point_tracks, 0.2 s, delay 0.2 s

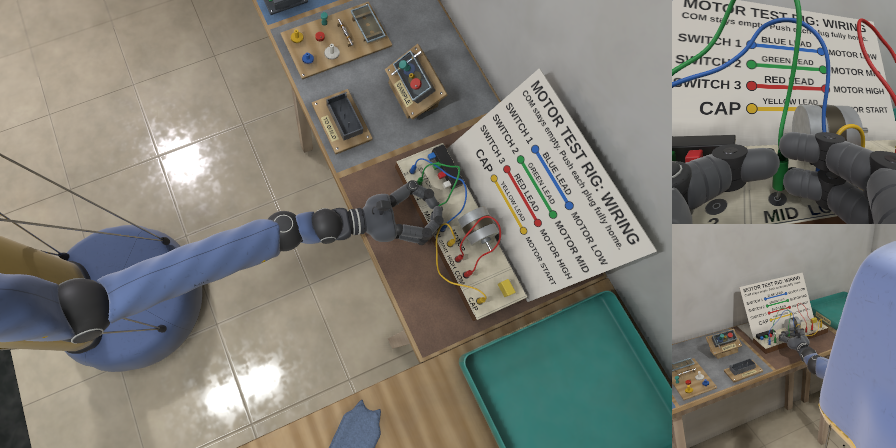R 236 -32 1061, 98 -14 10, 16 94 -29, 1, tips 0 -15 159, 15 6 161, -15 11 161. Base. Camera 1081, 0 -29 -96
0: (386.9, 216.2, 1.049)
1: (436.6, 204.7, 1.064)
2: (438.7, 213.3, 1.058)
3: (0.000, -0.015, 0.159)
4: (0.015, 0.006, 0.161)
5: (-0.015, 0.011, 0.161)
base: (0.000, 0.000, 0.000)

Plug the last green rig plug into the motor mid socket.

0: (386.4, 217.2, 1.052)
1: (436.0, 206.0, 1.068)
2: (437.9, 214.1, 1.062)
3: (0.000, 0.001, 0.149)
4: (0.015, -0.007, 0.153)
5: (-0.015, -0.003, 0.153)
base: (0.000, 0.000, -0.001)
